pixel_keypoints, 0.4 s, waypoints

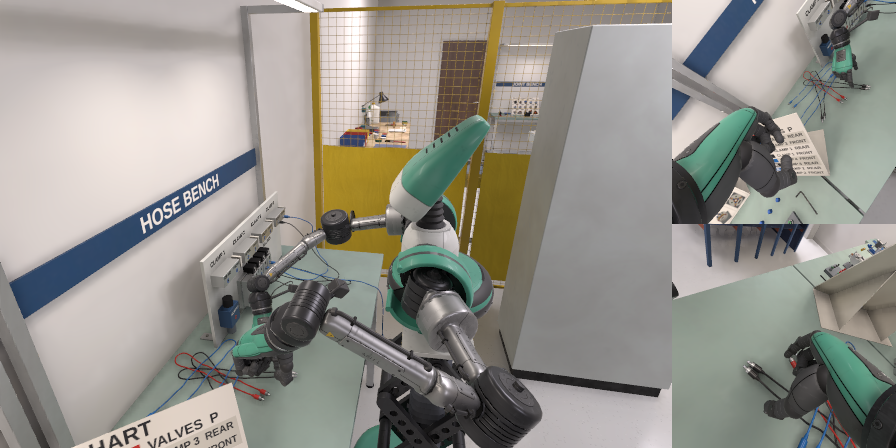R -176 392 1129, 13 87 48, 14 47 -87, 49, tips 15 3 124, 15 90 125, 6 44 74, -10 40 66, -21 39 60. L -114 265 661, 1 92 40, 81 23 -54, 10, tips 17 -29 107, 18 -65 108, 6 -44 74, -10 -40 66, -21 -39 60. Base. Camera 886, -1 -92 -40

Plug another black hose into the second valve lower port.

R428670489444704482435735472t500500500i501501500m500500500r500500500l500500500 L428642500439729503429720498t500500499i500500500m500500500r499500500l500499500 B500500500
